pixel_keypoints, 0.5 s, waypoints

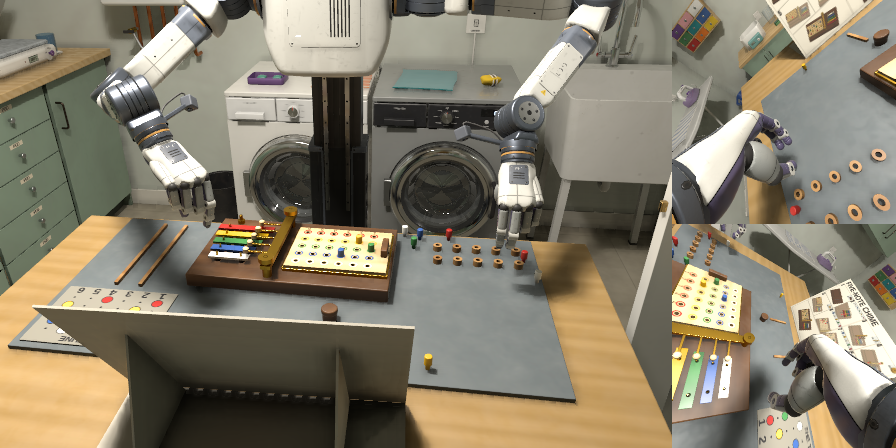R -250 -15 1012, 3 88 48, 78 29 -56, 30, tips 15 16 124, 15 77 125, 6 44 74, -10 40 66, -22 39 59. L 313 24 1061, 2 88 48, 15 -48 87, 24, tips 15 -27 125, 24 -66 125, 6 -67 125, -10 -41 66, -21 -39 60. Base. Camera 1490, -2 -88 -48

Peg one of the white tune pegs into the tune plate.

R349392500352481499367492502t501499500i500500500m500500499r500500500l500500500 L709453509699534502704550501t500501500i501500500m500499500r500500499l500500500 B500500500
